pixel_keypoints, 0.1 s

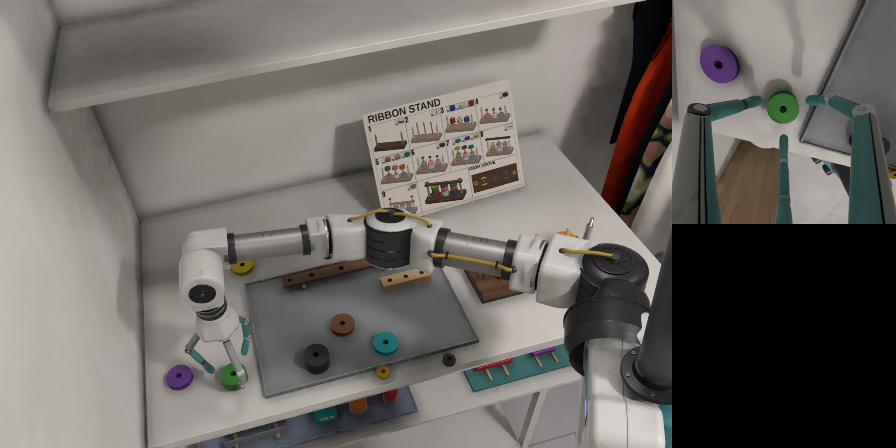R -220 304 1266, 7 71 70, 100 -8 -2, 75, tips 0 -44 199, 38 22 199, -39 22 199. Base. Camera 1133, -7 -71 -70

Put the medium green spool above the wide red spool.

R387672510374723510421717510t500500500i500500500m500500500 B500500500
